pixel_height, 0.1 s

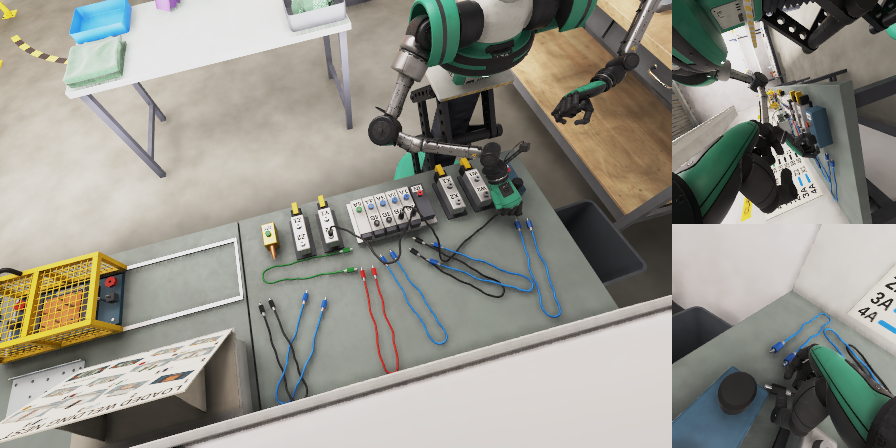R 475 970 532, 21 97 9, 39 0 -92, 11, tips 17 29 107, 18 65 108, 6 43 74, -10 40 66, -22 39 59. L 663 825 733, -21 42 -88, 97 0 -24, 12, tips 17 -28 106, 17 -66 108, 6 -44 74, -10 -40 66, -21 -39 59. Base. Camera 992, -8 89 45, 100 9 0

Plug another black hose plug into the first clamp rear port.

R504207015500500500501t500500500i500500500m500500500r500500500l500500499 L569124167500500500501t500500500i500500500m500500500r500499500l500500499
